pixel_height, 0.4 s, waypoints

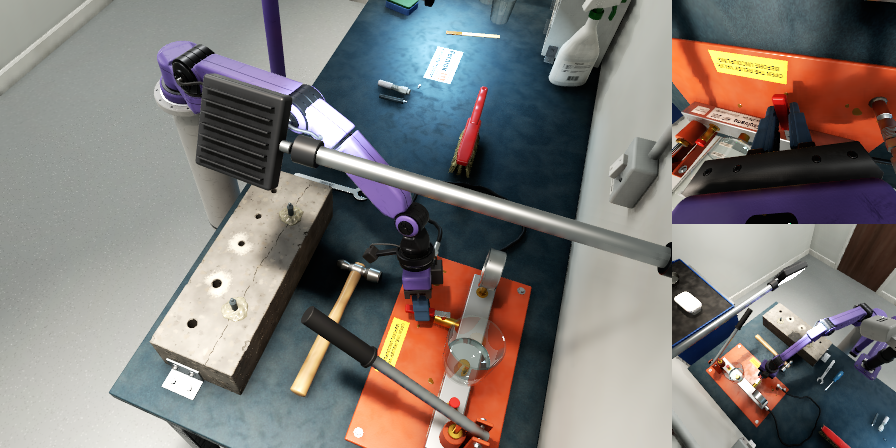R 166 924 457, 17 92 -35, 16 32 93, 18. Camera 983, 0 81 59, 100 0 0

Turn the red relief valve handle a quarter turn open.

R422304059507526490492
